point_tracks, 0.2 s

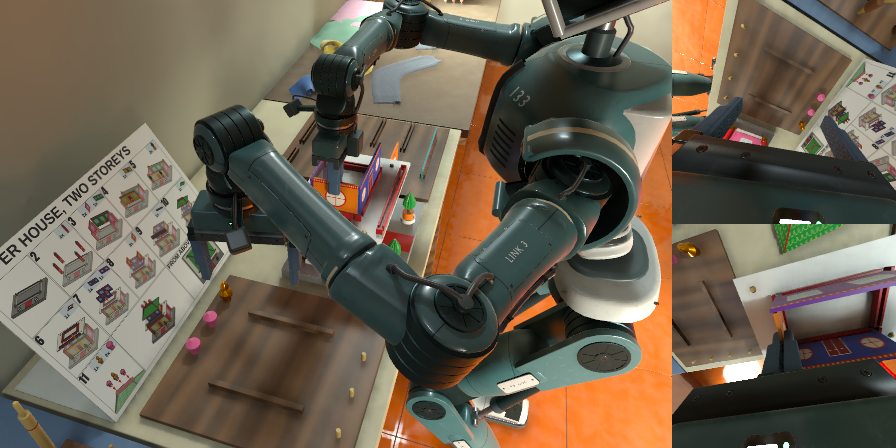R -1 -68 946, 0 77 64, 30 -61 74, 3. L -116 64 714, 1 76 65, -100 -5 7, 110. Base. Camera 749, 0 -76 -65
0: (334.6, 125.7, 0.870)
1: (332.4, 188.7, 0.938)
2: (336.2, 181.7, 0.954)
10: (238.3, 201.1, 0.635)
11: (202.6, 267.7, 0.718)
12: (297.1, 273.3, 0.709)
base: (0.000, 0.000, 0.000)

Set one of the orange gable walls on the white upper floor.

0: (333.4, 127.4, 0.867)
1: (332.0, 189.3, 0.938)
2: (335.4, 182.8, 0.953)
10: (238.6, 200.5, 0.635)
11: (202.7, 267.1, 0.719)
12: (297.3, 272.8, 0.709)
